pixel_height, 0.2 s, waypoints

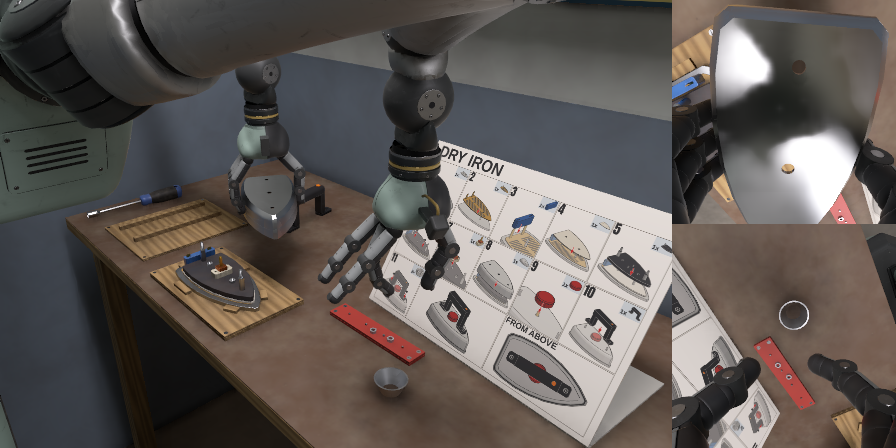R 89 373 615, 0 100 0, -97 0 -26, 36, tips 0 -28 145, 23 102 130, 0 26 146, -23 102 129. L -130 406 969, 1 100 1, 98 -1 18, 95, tips 0 60 145, 23 -54 147, 0 -53 147, -23 -49 147. Base. Camera 550, 0 43 90, 100 1 0

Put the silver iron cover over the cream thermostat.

R407281178500500500501t500499500i500501500m500500500r500501499 L244206144500472501485t500475500i500516500m500515500r500512500 B500500500
